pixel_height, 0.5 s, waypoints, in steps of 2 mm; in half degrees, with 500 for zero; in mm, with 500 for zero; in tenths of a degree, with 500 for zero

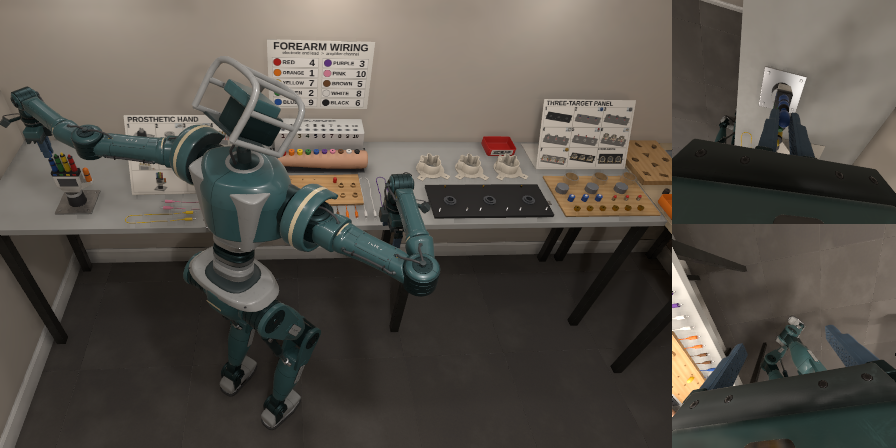R 239 1098 1060, 0 100 0, 15 0 -99, 110. L -923 1085 1375, 0 100 0, -9 0 100, 15. Base. Camera 2120, 4 71 71, 100 -6 0

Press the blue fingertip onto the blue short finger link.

R389235511 L047152515500502500485 B500500500
